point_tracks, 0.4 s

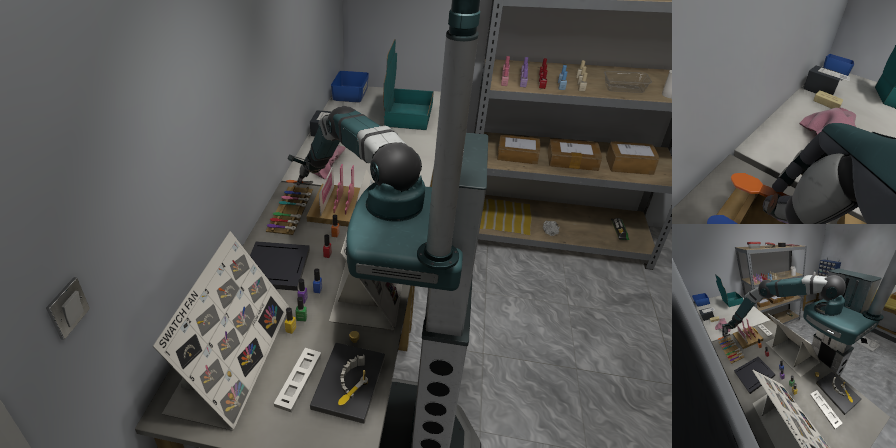R -139 -166 2130, -42 68 61, 19 -59 79, 0, tips 16 37 124, 16 57 125, 7 45 63. Base. Camera 1193, -3 -80 -60
0: (311.2, 156.4, 2.057)
1: (298.2, 181.2, 2.122)
2: (299.5, 178.4, 2.137)
3: (0.016, 0.037, 0.124)
4: (0.016, 0.057, 0.125)
5: (0.007, 0.045, 0.063)
base: (0.000, 0.000, 0.000)

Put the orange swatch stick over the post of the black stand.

0: (311.1, 155.3, 2.054)
1: (298.2, 180.1, 2.119)
2: (299.4, 177.4, 2.135)
3: (0.017, 0.050, 0.120)
4: (0.018, 0.044, 0.120)
base: (0.000, 0.000, -0.001)
